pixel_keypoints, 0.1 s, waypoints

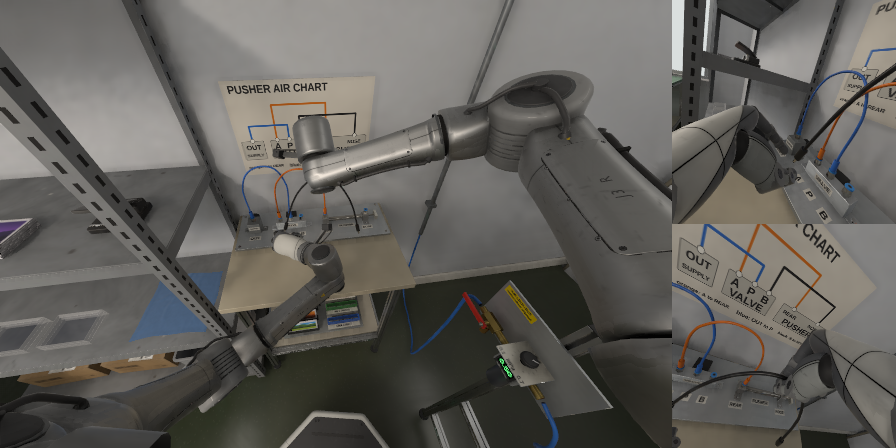R -37 -129 676, 2 61 79, 17 -78 60, 0, tips 17 44 135, 18 55 135, 7 48 67, -11 46 60. L -164 32 761, -17 -16 97, 97 16 19, 13, tips 15 -30 134, 17 -71 136, 7 -47 80, -11 -43 71. Base. Head 3 44. Camera 670, 0 -72 -70

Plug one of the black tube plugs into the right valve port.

R485382502486438501487431501t502515495i503486495m500500500r500500500 L449524501454514500447512503t500500500i500500499m500500499r500500499 B502500499 E497496
